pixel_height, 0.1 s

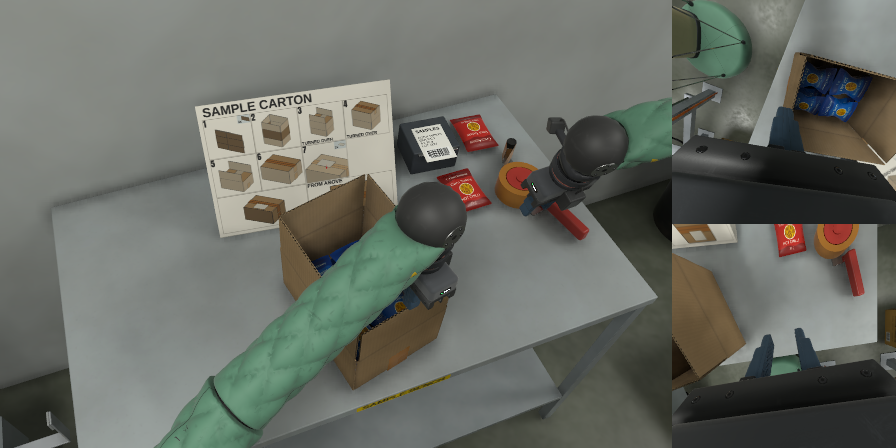R 371 828 672, -10 97 24, 92 0 38, 31. L 129 802 462, 0 100 0, -52 0 85, 0. Base. Camera 1110, 1 80 60, 100 -2 0

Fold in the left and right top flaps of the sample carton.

R534205282500498500503 L409296308500500500501 B500500500
